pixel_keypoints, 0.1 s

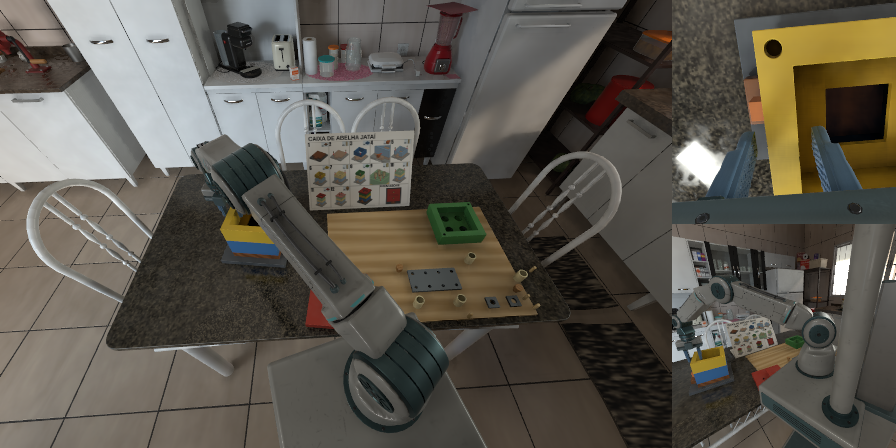R -346 -39 906, 0 64 77, 100 7 -6, 44. Base. Camera 838, 0 -64 -77

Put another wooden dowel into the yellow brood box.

R383431472 B500500500
